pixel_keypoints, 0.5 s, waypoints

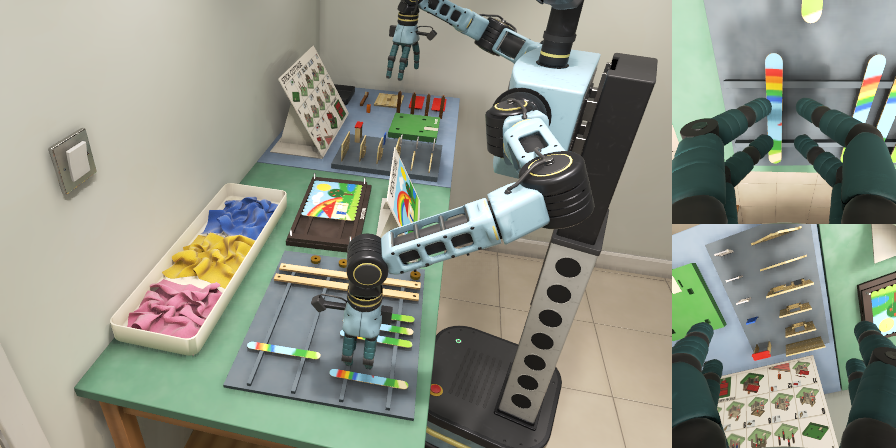R 206 -474 1574, -2 83 56, -48 48 -73, 112, tips 19 -66 131, 19 66 131, -19 66 131, -19 -66 131. L 45 240 949, -2 82 57, 19 -56 81, 19, tips 19 17 131, 19 -18 131, -19 -17 131, -19 17 131. Base. Camera 798, 2 -83 -56

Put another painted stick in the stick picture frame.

R569208500574260500557277500 L528629489526689488523714488t500500500i500500500m500499500r500500500 B500500500
